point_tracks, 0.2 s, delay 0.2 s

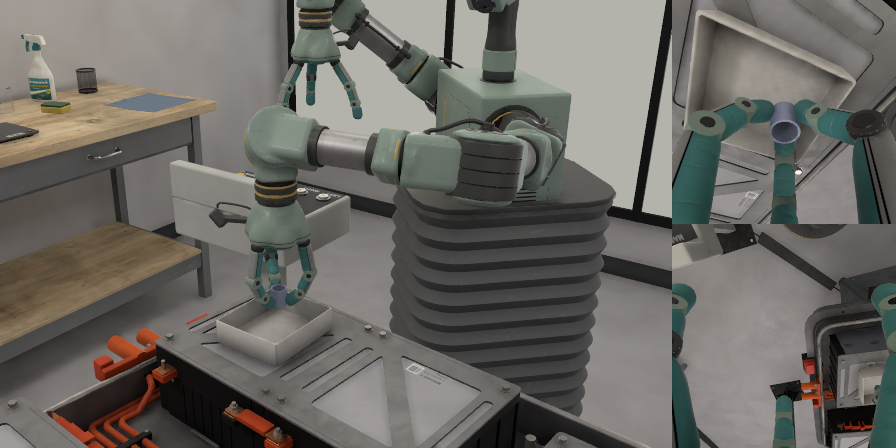R -37 -218 1395, 0 93 38, 16 37 -91, 142, tips 0 -82 147, 71 41 147, -71 41 147. L -83 105 1092, 0 93 38, -30 -36 88, 19, tips 0 18 146, 15 -9 146, -14 -8 146. Camera 681, 0 -93 -38
0: (314.5, 42.7, 1.349)
1: (309.7, 98.0, 1.469)
2: (321.5, 118.0, 1.321)
3: (0.000, -0.082, 0.147)
4: (0.071, 0.041, 0.147)
5: (-0.071, 0.041, 0.147)
10: (276.1, 218.3, 1.047)
11: (275.4, 288.2, 1.109)
12: (281.5, 299.8, 1.075)
13: (0.000, 0.018, 0.146)
14: (0.015, -0.009, 0.146)
15: (-0.014, -0.008, 0.146)

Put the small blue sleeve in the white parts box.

0: (314.5, 42.7, 1.349)
1: (309.7, 98.1, 1.469)
2: (321.5, 118.0, 1.321)
10: (276.3, 220.4, 1.047)
11: (276.7, 292.3, 1.103)
12: (280.5, 299.5, 1.082)
13: (0.000, 0.010, 0.143)
14: (0.005, -0.002, 0.140)
15: (-0.004, -0.001, 0.141)
